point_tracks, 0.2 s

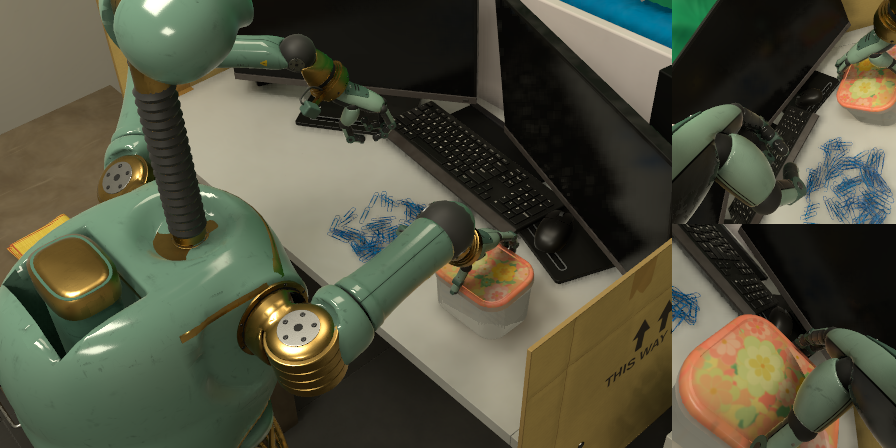R 237 73 1468, 15 66 74, 75 -56 35, 81, tips 13 -23 96, 18 100 97, 3 100 99. L 53 -133 1464, 8 74 67, -98 19 -10, 4, tips 15 -28 91, 15 -51 92, 6 -36 62. Camera 1888, -8 -74 -67
0: (479.2, 219.2, 1.379)
1: (459.3, 286.4, 1.450)
2: (502.8, 250.7, 1.485)
3: (0.013, -0.023, 0.096)
4: (0.018, 0.100, 0.097)
5: (0.003, 0.100, 0.099)
10: (363.8, 77.3, 1.384)
11: (360.7, 141.7, 1.463)
12: (375.0, 139.1, 1.465)
13: (0.015, -0.028, 0.091)
14: (0.015, -0.051, 0.092)
15: (0.006, -0.036, 0.062)

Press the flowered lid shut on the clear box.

0: (484.1, 217.7, 1.386)
1: (459.5, 286.1, 1.451)
2: (503.0, 253.8, 1.492)
3: (0.013, -0.009, 0.102)
4: (0.018, 0.088, 0.102)
5: (0.003, 0.094, 0.101)
10: (363.7, 77.2, 1.385)
11: (360.7, 141.7, 1.463)
12: (374.9, 139.1, 1.466)
13: (0.015, -0.027, 0.091)
